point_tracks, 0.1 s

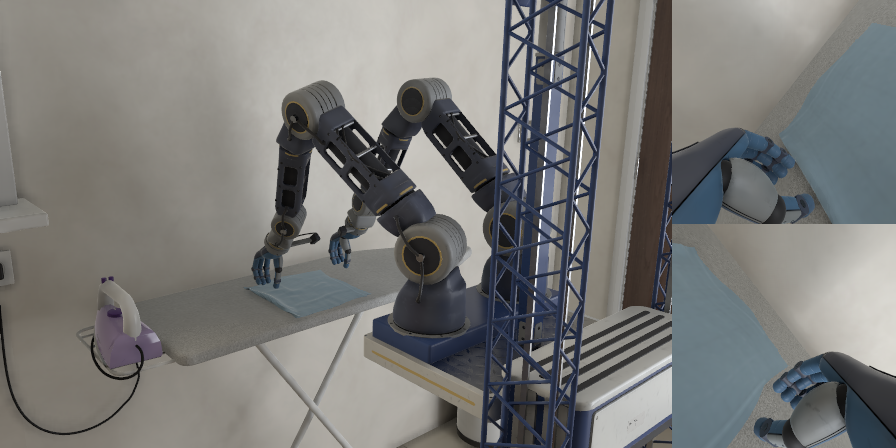R 14 107 1810, 1 97 25, -62 -19 76, 30, tips 12 18 104, 18 60 105, 3 61 105, -11 61 102. L -166 148 1659, 0 97 25, 62 20 -76, 30, tips 13 -18 104, 18 -61 105, 3 -61 105, -10 -61 102. Camera 1498, 0 -97 -25
0: (339.6, 219.7, 1.780)
1: (345.4, 263.3, 1.792)
2: (334.4, 259.1, 1.829)
3: (0.012, 0.018, 0.104)
4: (0.018, 0.060, 0.105)
5: (0.003, 0.061, 0.105)
6: (-0.011, 0.061, 0.102)
10: (268.9, 235.8, 1.628)
11: (275.7, 283.3, 1.640)
12: (265.0, 278.1, 1.678)
13: (0.013, -0.018, 0.104)
14: (0.018, -0.061, 0.105)
15: (0.003, -0.061, 0.105)
16: (-0.010, -0.061, 0.102)

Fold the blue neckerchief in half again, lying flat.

0: (334.4, 218.1, 1.798)
1: (340.3, 261.2, 1.810)
2: (329.4, 257.1, 1.847)
3: (0.013, 0.018, 0.104)
10: (268.3, 240.1, 1.635)
11: (275.4, 287.3, 1.647)
12: (264.2, 282.3, 1.684)
